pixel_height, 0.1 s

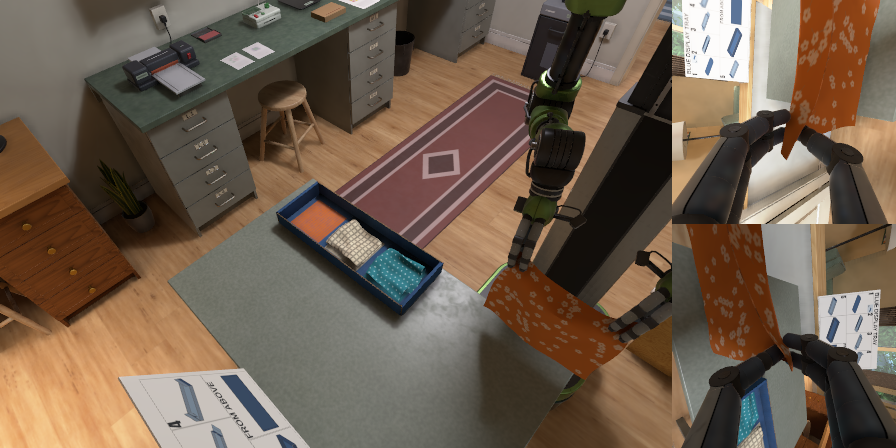R 326 703 464, -41 55 -73, -40 -83 -39, 0, tips 0 -6 143, 12 7 145, -12 7 145. L 468 709 317, -74 55 -38, 41 82 39, 0, tips 0 12 145, 12 -2 146, -12 -1 146. Base. Camera 950, -5 77 64, 100 7 0

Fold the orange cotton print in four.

R518262247500500500501t500502499i500498500m500498499 L622329241500500500500t500495498i500504498m500506497 B500500500
